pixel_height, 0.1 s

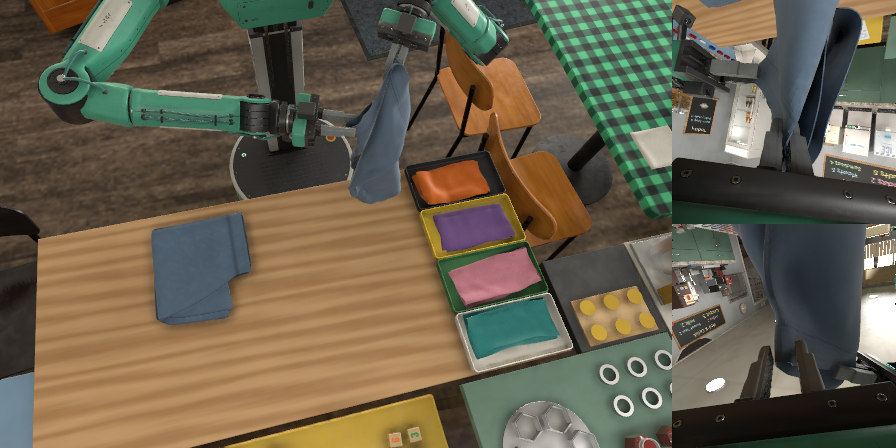R 59 818 603, 100 0 -10, 10 0 100, 24. L 138 736 668, -31 50 -81, 93 0 -36, 5. Base. Camera 1293, 3 91 41, 100 -3 0

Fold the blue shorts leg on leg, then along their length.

R349124476500500500497 L390075558500500500495 B500500500
